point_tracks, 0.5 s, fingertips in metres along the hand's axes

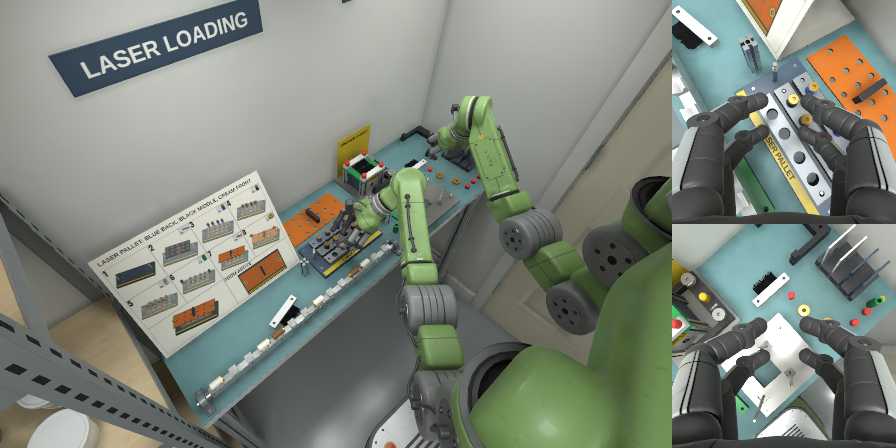R 331 -225 1088, -1 15 99, 100 -2 1, 30, tips 19 -23 146, 18 23 147, -18 23 147, -18 -23 147. L 13 36 989, -64 52 57, -15 -81 57, 30, tips 18 23 147, 18 -23 147, -18 -23 147, -18 23 147. Base. Camera 874, 0 -62 -78
0: (455.3, 134.9, 0.970)
1: (433.7, 150.5, 1.088)
2: (449.8, 150.3, 1.089)
3 thumb: (0.019, -0.023, 0.146)
4 index: (0.018, 0.023, 0.147)
5 middle: (-0.018, 0.023, 0.147)
6 ring: (-0.018, -0.023, 0.147)
10: (369.0, 213.0, 0.921)
11: (338.2, 228.6, 1.003)
12: (340.9, 243.3, 0.975)
13 thumb: (0.018, 0.023, 0.147)
14 index: (0.018, -0.023, 0.147)
15 middle: (-0.018, -0.023, 0.147)
16 ring: (-0.018, 0.023, 0.147)
base: (0.000, 0.000, 0.000)

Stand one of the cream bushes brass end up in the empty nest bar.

0: (455.3, 134.9, 0.969)
1: (433.7, 150.5, 1.087)
2: (449.8, 150.3, 1.088)
3 thumb: (0.019, -0.024, 0.146)
10: (361.1, 227.3, 0.836)
11: (350.9, 245.9, 0.946)
12: (359.1, 261.2, 0.920)
15 middle: (-0.018, -0.024, 0.147)
